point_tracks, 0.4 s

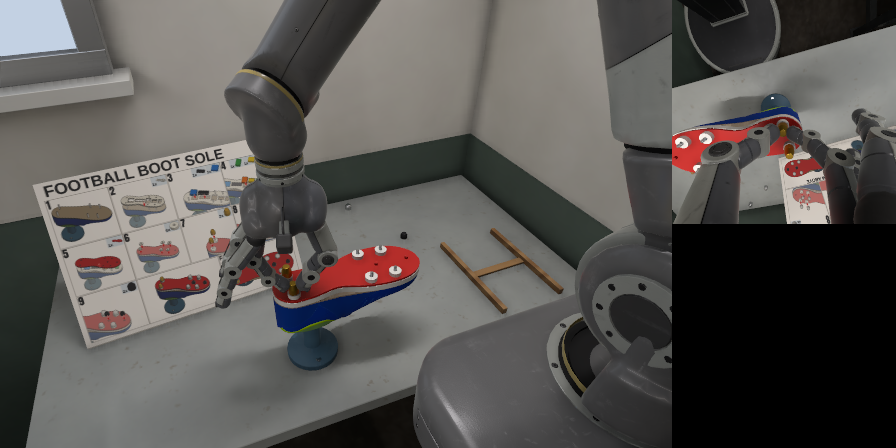R -66 81 670, 2 81 59, -100 5 -3, 7, tips 0 -18 175, 30 97 175, 0 13 177, -30 101 174. Base. Camera 656, -2 -81 -59
0: (283.6, 210.8, 0.599)
1: (299.8, 277.4, 0.670)
2: (281.2, 278.4, 0.670)
3: (0.000, -0.018, 0.175)
4: (0.030, 0.097, 0.175)
5: (0.000, 0.013, 0.177)
6: (-0.030, 0.101, 0.174)
base: (0.000, 0.000, 0.000)

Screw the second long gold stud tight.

0: (283.8, 211.2, 0.599)
1: (294.9, 281.3, 0.664)
2: (286.4, 274.6, 0.676)
3: (0.000, -0.008, 0.172)
4: (0.030, 0.095, 0.176)
5: (0.000, 0.001, 0.172)
6: (-0.030, 0.094, 0.176)
